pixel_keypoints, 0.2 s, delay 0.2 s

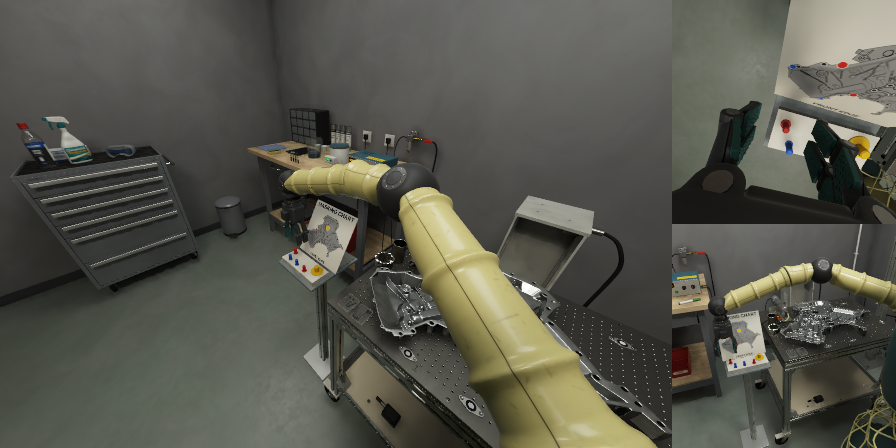R -162 50 920, 0 86 51, 69 37 -62, 68. Base. Camera 616, 0 -85 -52

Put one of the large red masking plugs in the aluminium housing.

R457480502454511503466524503 B500500500
